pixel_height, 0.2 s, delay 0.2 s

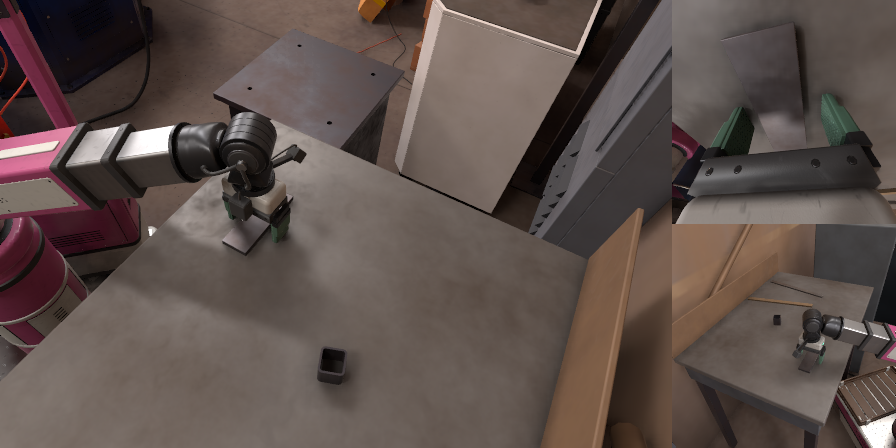R -99 644 481, 0 100 0, 87 0 -50, 84. Camera 656, 5 80 59, 100 -6 0

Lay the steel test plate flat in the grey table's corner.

R257219012500500500460
